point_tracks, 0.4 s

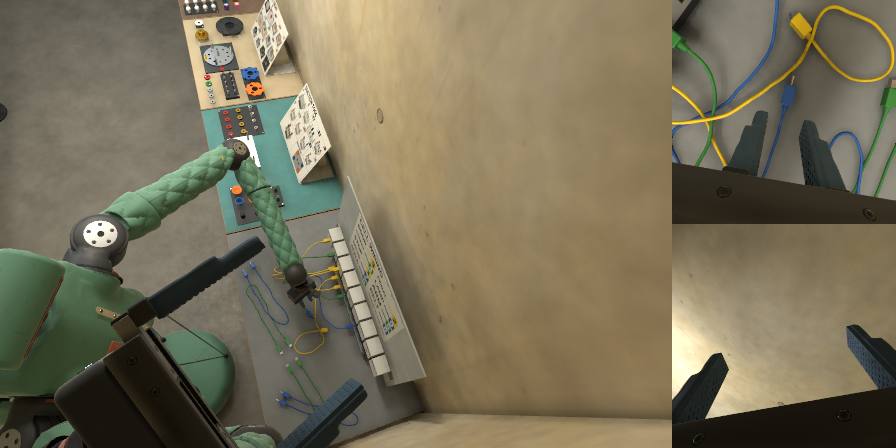R -27 69 246, 76 -54 36, 56 82 5, 110. L -123 324 1524, 14 66 74, -73 57 -37, 31. Base. Camera 2463, 10 -45 -89
0: (123.5, 464.0, 0.203)
1: (240.1, 246.2, 0.243)
2: (349.8, 402.3, 0.250)
10: (299.4, 285.4, 1.435)
11: (300.7, 304.7, 1.514)
12: (310.0, 296.8, 1.533)
base: (0.000, 0.000, 0.000)

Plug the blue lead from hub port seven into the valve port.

0: (125.2, 463.5, 0.204)
1: (241.3, 246.2, 0.243)
2: (350.8, 402.0, 0.250)
10: (300.1, 291.1, 1.465)
11: (300.8, 309.8, 1.544)
12: (310.2, 302.4, 1.562)
